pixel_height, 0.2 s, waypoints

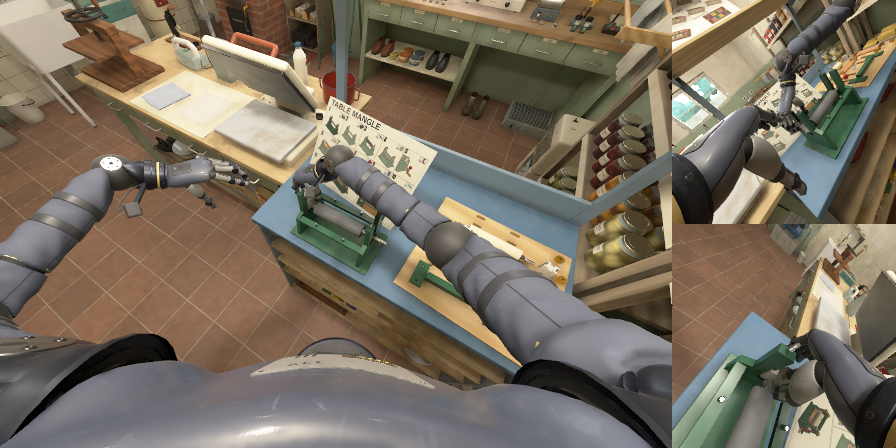R -88 604 471, 0 100 1, -85 0 53, 40, tips 13 19 124, 21 73 125, 4 74 125, -13 87 121, -27 93 103. L -281 496 398, 41 90 15, -84 44 -33, 96, tips 15 12 123, 21 -106 124, 4 -106 125, -13 -107 122, -28 -104 102. Base. Camera 747, 0 85 52, 100 0 0

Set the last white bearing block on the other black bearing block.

R304178223500500500501t500500501i500500500m500500500r500500500l499505500 L228193251 B500500500
